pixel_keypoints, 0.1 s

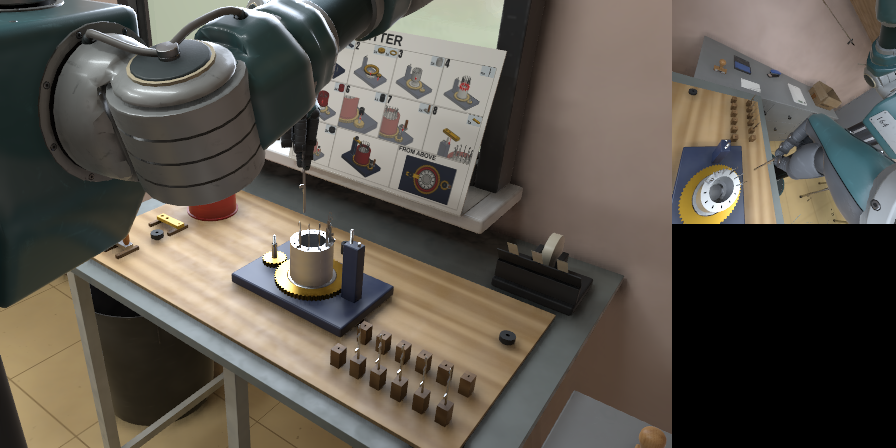R -51 -98 918, -1 93 37, 33 35 -88, 0, tips 15 41 124, 19 52 126, 6 45 62, -10 42 56, -22 42 51. Base. Camera 636, 4 -88 -48

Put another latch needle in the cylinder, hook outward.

R460284531459397529461402529t503514494i500486495m500499500r500500500l500500500 B500500500
